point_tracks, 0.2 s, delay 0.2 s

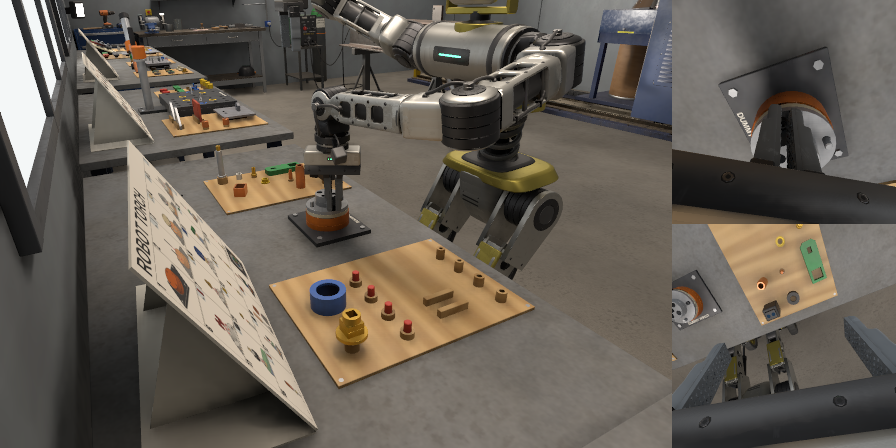R -111 -442 1128, 2 90 44, -30 -42 86, 110. L -4 -42 965, 2 90 44, -100 -1 8, 8. Base. Camera 1236, -2 -90 -44
0: (286.4, -11.8, 1.075)
1: (295.6, 45.3, 1.072)
2: (284.4, 41.0, 1.184)
10: (331.6, 147.7, 0.912)
11: (326.5, 203.0, 0.966)
12: (339.6, 203.2, 0.964)
base: (0.000, 0.000, 0.000)

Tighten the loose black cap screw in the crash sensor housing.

0: (286.3, -11.8, 1.075)
1: (295.6, 45.3, 1.072)
2: (284.4, 41.0, 1.184)
10: (332.3, 148.1, 0.912)
11: (324.1, 204.7, 0.961)
12: (343.8, 202.3, 0.969)
